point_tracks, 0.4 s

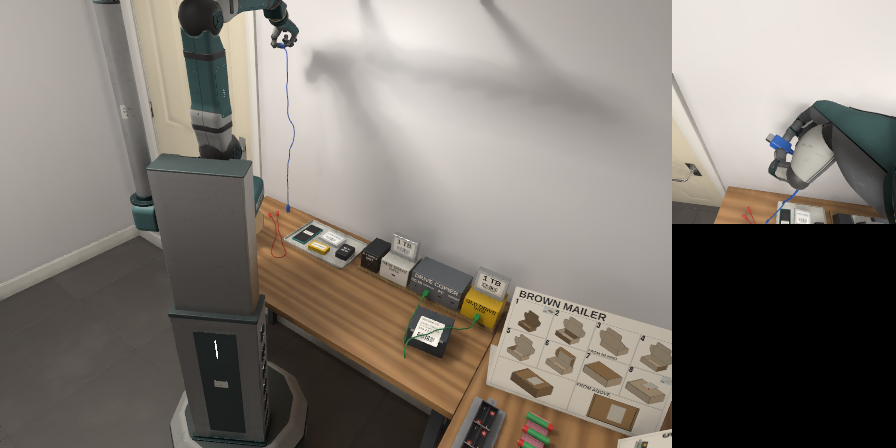R -193 -619 1458, -36 52 77, 78 -29 56, 5, tips 18 33 107, 18 61 107, 6 45 63. Base. Camera 1005, 6 -84 -54
0: (289.6, 16.8, 1.365)
1: (277.3, 48.0, 1.451)
2: (283.4, 47.6, 1.465)
3: (0.018, 0.033, 0.107)
4: (0.018, 0.061, 0.107)
5: (0.006, 0.045, 0.063)
base: (0.000, 0.000, 0.000)

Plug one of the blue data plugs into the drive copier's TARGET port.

0: (289.6, 16.8, 1.365)
1: (278.0, 47.9, 1.452)
2: (282.8, 47.6, 1.463)
3: (0.017, 0.038, 0.104)
4: (0.019, 0.057, 0.105)
5: (0.006, 0.046, 0.063)
base: (-0.025, 0.001, -0.060)
